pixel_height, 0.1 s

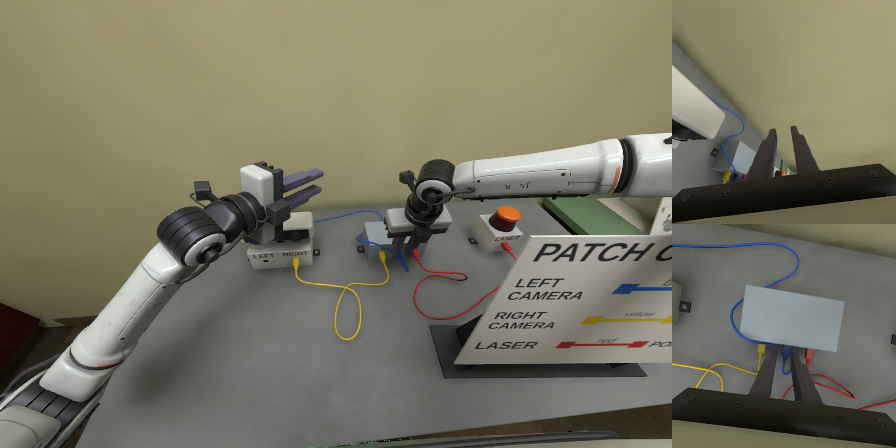R 175 484 366, 1 99 16, 100 -2 9, 26. L -45 282 401, 55 23 80, 14 -97 19, 26. Base. Head -4 46. Camera 555, 0 72 70, 100 0 0

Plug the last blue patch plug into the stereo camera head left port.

R399240119509496490500 L304181265493495500500 B500500500 E500499
